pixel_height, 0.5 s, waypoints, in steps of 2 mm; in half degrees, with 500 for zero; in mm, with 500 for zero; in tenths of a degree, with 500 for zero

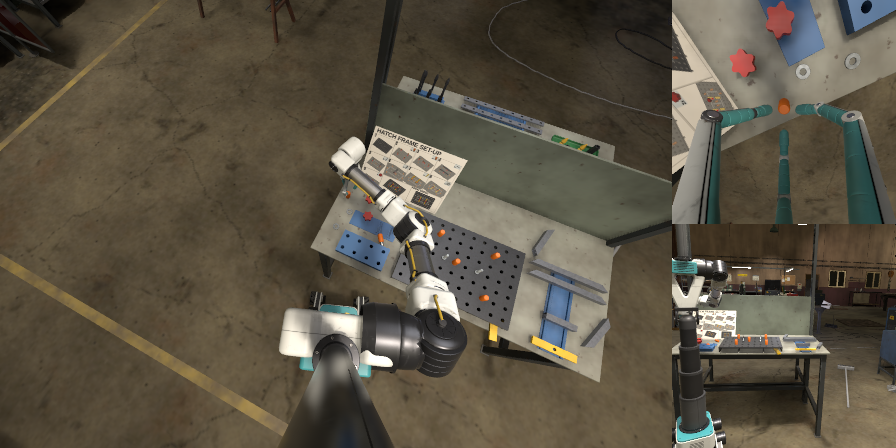R 58 1113 610, 0 100 0, -99 0 -13, 40, tips 0 -27 199, 23 13 199, -23 13 200. Base. Camera 2039, 0 93 36, 100 0 0

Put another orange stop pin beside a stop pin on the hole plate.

R347190449500500500493t500502500i499500500m501499500 B500500500
